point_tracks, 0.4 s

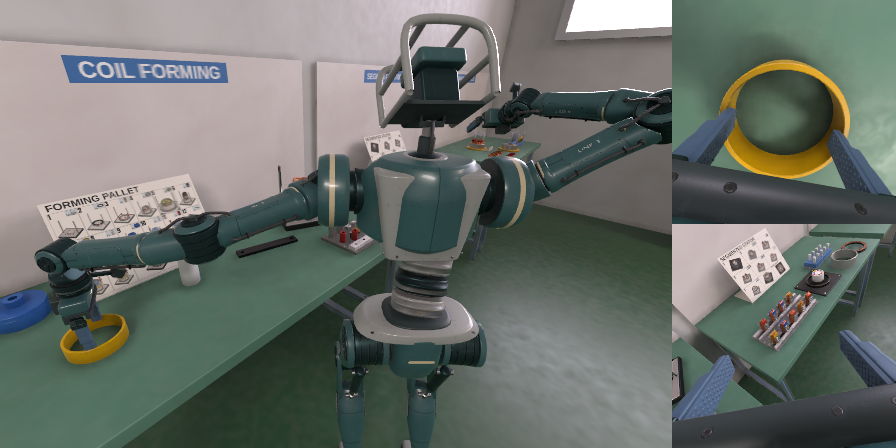R 519 -327 1057, -3 3 100, 100 1 3, 110. L -579 254 732, -2 90 44, 49 40 -78, 96. Base. Camera 599, 2 -90 -43
0: (506.4, 114.6, 0.937)
1: (467.2, 127.8, 1.055)
2: (504.4, 128.4, 1.059)
10: (74.4, 289.0, 0.679)
11: (88.8, 346.6, 0.687)
12: (95.0, 314.1, 0.777)
base: (0.000, 0.000, 0.000)

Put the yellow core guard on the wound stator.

10: (67.0, 271.6, 0.659)
11: (81.3, 333.4, 0.662)
12: (89.4, 298.0, 0.763)
